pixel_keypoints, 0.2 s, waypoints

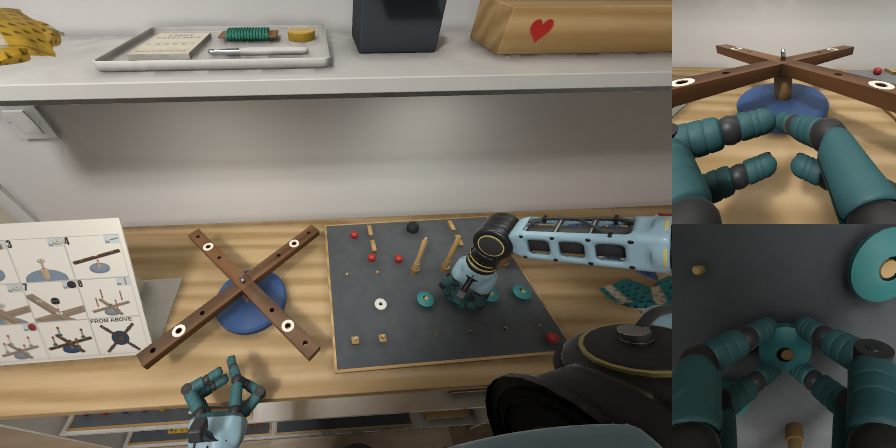R 298 176 669, 0 70 72, -76 -47 46, 11, tips 19 -12 129, 19 15 130, -19 11 129, -19 -9 128. L -193 258 511, -7 -69 72, 100 -5 5, 0, tips 1 0 132, 19 -13 105, -19 -13 106, -19 13 105. Base. Head -24 46. Camera 625, 0 -70 -72

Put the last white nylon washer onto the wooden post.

R646569490631616495623608488t500504499i501485493m501490496r501505498 L378832499t500499500i500500500m500500500r500500500 B500500500
